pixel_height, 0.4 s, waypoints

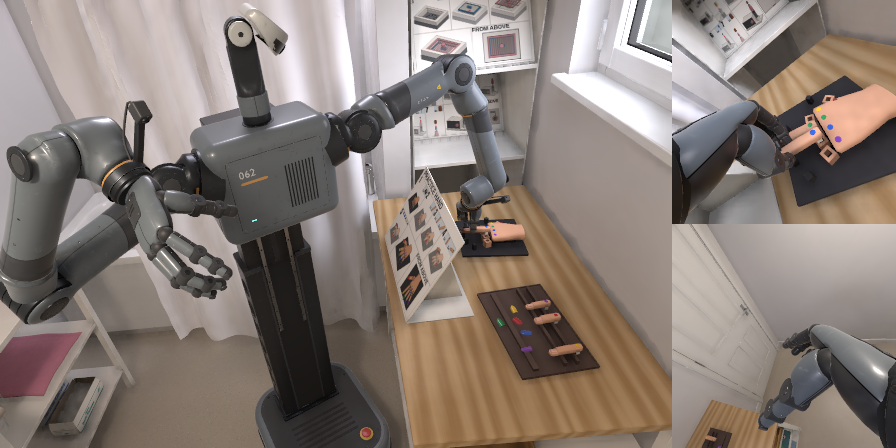R -188 337 484, 79 59 15, 2 22 -98, 96, tips 17 -13 122, 29 106 123, 6 107 125, -18 107 121. L 350 873 1207, 5 100 -2, 1 -3 -100, 11, tips 17 -33 123, 25 -61 124, 6 -60 124, -14 -42 56. Base. Camera 953, -6 56 83, 99 11 0

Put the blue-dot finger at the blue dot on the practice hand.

R223241616 L471227074498501503489t503475490i499513495m500511495r500500500 B500500500
